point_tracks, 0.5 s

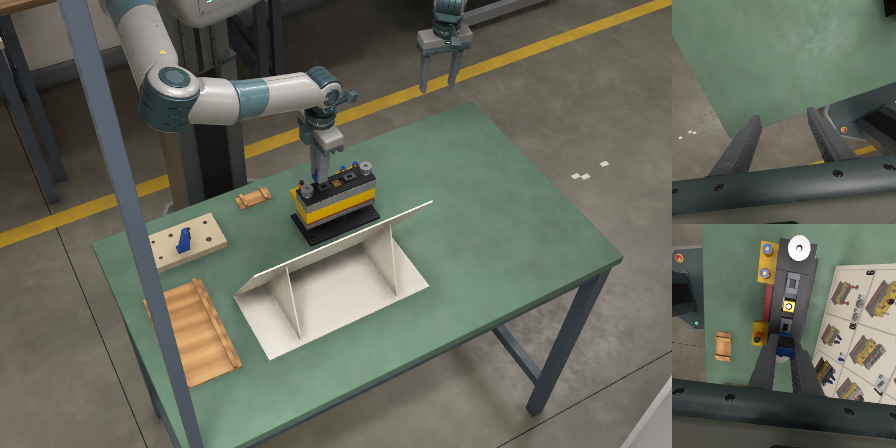R -39 -118 1818, -3 64 77, 49 68 -55, 19. L 264 -364 2031, -2 64 77, -96 21 -20, 68. Base. Camera 1506, 2 -64 -77
0: (319.1, 135.2, 1.727)
1: (314.4, 167.4, 1.829)
2: (322.3, 178.0, 1.808)
10: (442.2, 45.9, 1.939)
11: (420.5, 86.4, 2.022)
12: (451.8, 80.6, 2.040)
base: (0.000, 0.000, 0.000)

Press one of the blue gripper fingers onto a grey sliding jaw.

0: (318.0, 141.1, 1.740)
1: (315.7, 175.3, 1.837)
2: (319.8, 180.8, 1.826)
10: (441.9, 45.8, 1.939)
11: (420.2, 86.3, 2.021)
12: (451.6, 80.5, 2.039)
